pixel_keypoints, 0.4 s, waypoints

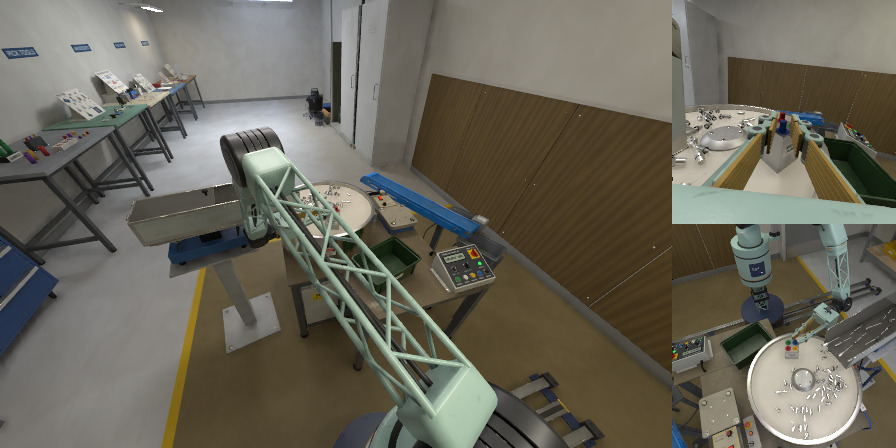R -55 -58 1097, 82 -31 48, 57 53 -63, 26. Camera 769, 0 -77 -64

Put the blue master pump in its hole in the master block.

R457483450476465466486478438
